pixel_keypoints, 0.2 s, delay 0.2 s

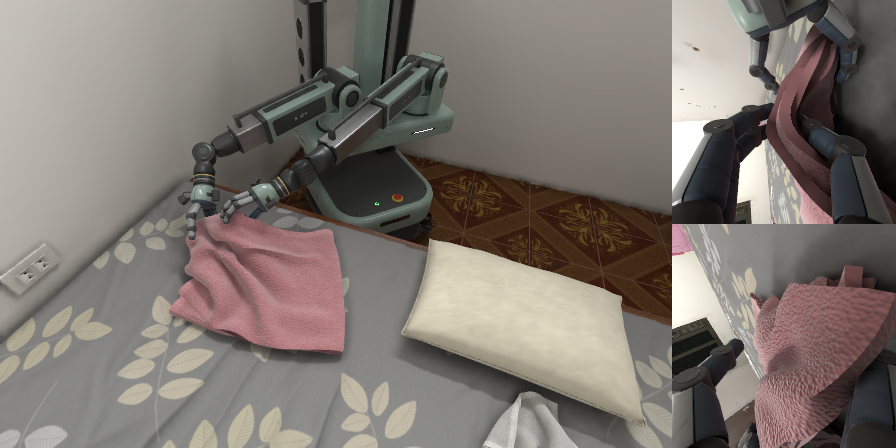R -375 36 946, 6 98 -18, 18 17 97, 88, tips 0 -54 146, 12 51 147, -12 52 147. L -291 -11 916, -81 56 -17, 22 56 80, 13, tips 0 16 146, 12 -15 147, -12 -14 146. Camera 775, 1 -69 -73

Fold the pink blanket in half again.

R366457504356515508374521500t500500499i500496500m500496500 L431457500395497496392488504t500498500i500501500m500501500
